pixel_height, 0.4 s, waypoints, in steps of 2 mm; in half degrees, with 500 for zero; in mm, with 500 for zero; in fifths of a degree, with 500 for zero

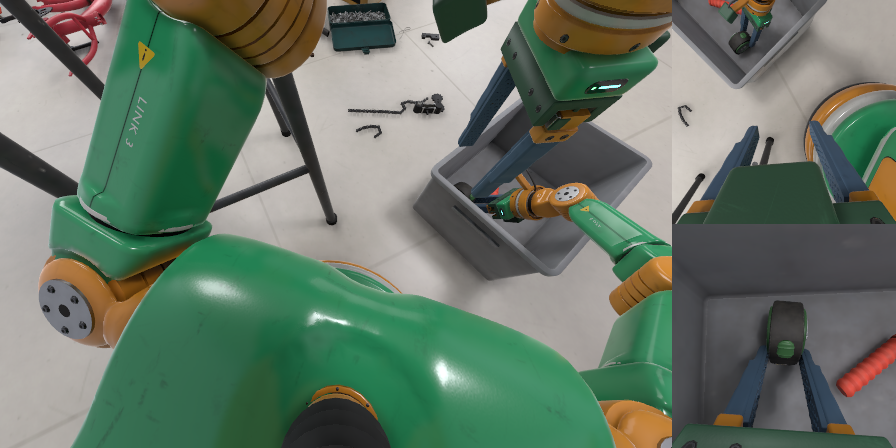R 359 551 272, -25 87 42, 86 0 51, 35. L 163 217 162, 9 100 2, 3 2 -100, 60. Head 19 69. Camera 587, 0 93 36, 100 0 0

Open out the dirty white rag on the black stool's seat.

R468202020500500500516 L476160185
